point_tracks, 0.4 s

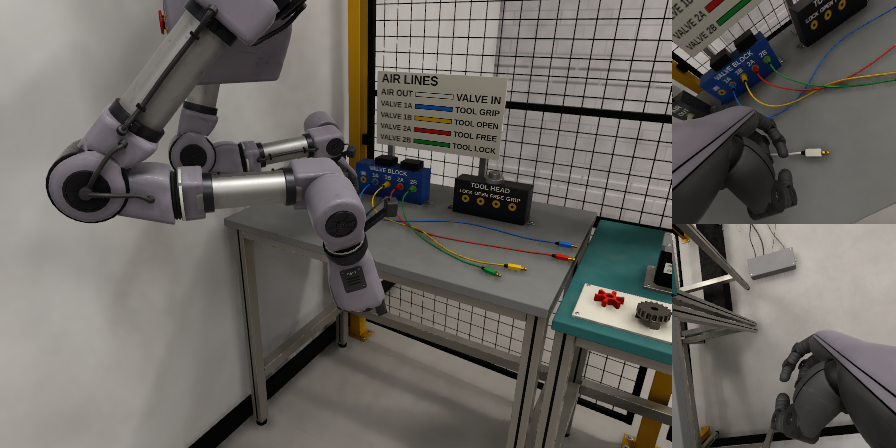R 53 108 858, 5 18 98, 29 94 -18, 5, tips 15 32 109, 22 61 109, 5 43 74, -11 40 66, -27 37 60. L 20 -47 1314, -6 98 19, -51 13 -85, 5, tips 16 -32 108, 22 -61 109, 5 -44 74, -11 -40 66, -27 -37 60. Base. Camera 559, -2 -92 -39
0: (366.6, 281.5, 0.741)
1: (363.4, 278.9, 0.861)
2: (367.8, 292.9, 0.856)
3: (0.015, 0.032, 0.109)
4: (0.022, 0.061, 0.109)
5: (0.005, 0.043, 0.074)
6: (-0.011, 0.040, 0.066)
7: (-0.027, 0.037, 0.060)
10: (345.3, 159.3, 1.292)
11: (340.2, 205.5, 1.303)
12: (344.9, 204.5, 1.325)
13: (0.016, -0.032, 0.108)
14: (0.022, -0.061, 0.109)
15: (0.005, -0.044, 0.074)
16: (-0.011, -0.040, 0.066)
17: (-0.027, -0.037, 0.060)
base: (0.000, 0.000, 0.000)

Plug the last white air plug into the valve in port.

0: (366.3, 281.4, 0.741)
1: (363.2, 279.0, 0.861)
2: (367.5, 292.7, 0.856)
3: (0.016, 0.032, 0.109)
6: (-0.012, 0.041, 0.065)
10: (350.5, 160.0, 1.299)
11: (346.3, 204.7, 1.333)
12: (352.8, 202.6, 1.350)
15: (0.005, -0.044, 0.075)
